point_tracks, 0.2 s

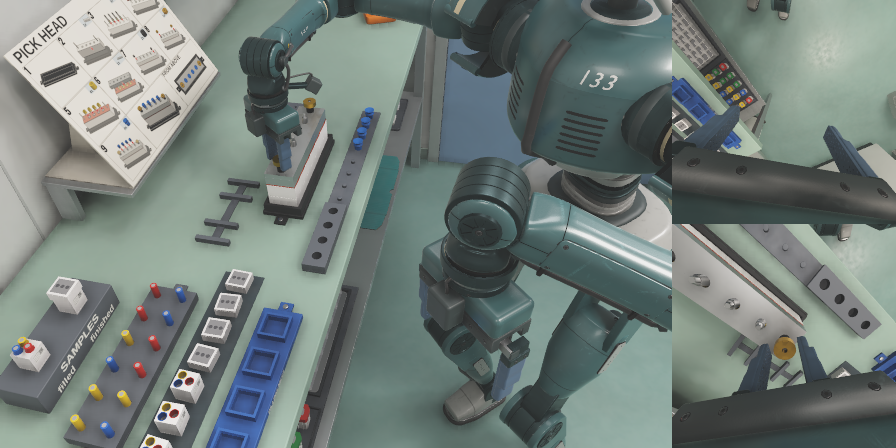R -107 -124 1131, 6 71 70, 61 53 -58, 35. L 138 130 649, 6 71 70, 51 59 -63, 110. Base. Camera 822, -6 -71 -70
0: (268.9, 102.7, 1.046)
1: (269.6, 150.2, 1.147)
2: (286.0, 163.8, 1.115)
10: (475.3, 271.7, 0.564)
11: (504.7, 390.2, 0.608)
12: (426.6, 303.7, 0.690)
base: (0.000, 0.000, 0.000)

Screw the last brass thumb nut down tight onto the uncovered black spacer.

0: (269.5, 102.9, 1.046)
1: (272.8, 153.5, 1.139)
2: (283.8, 161.0, 1.121)
10: (475.3, 271.7, 0.564)
11: (504.8, 390.2, 0.608)
12: (426.7, 303.7, 0.690)
